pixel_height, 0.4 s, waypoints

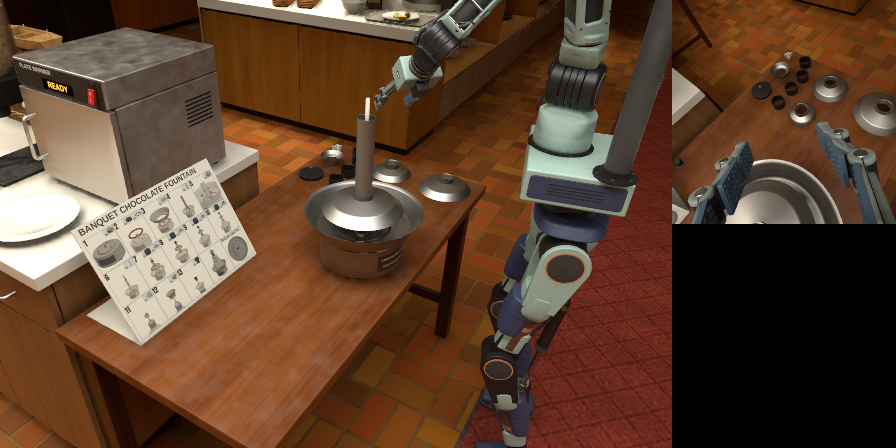R 157 500 1353, -23 71 67, 94 -1 33, 72. Base. Camera 923, 1 54 84, 100 -1 0

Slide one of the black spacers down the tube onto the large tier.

R375093395500505501500 B500500500
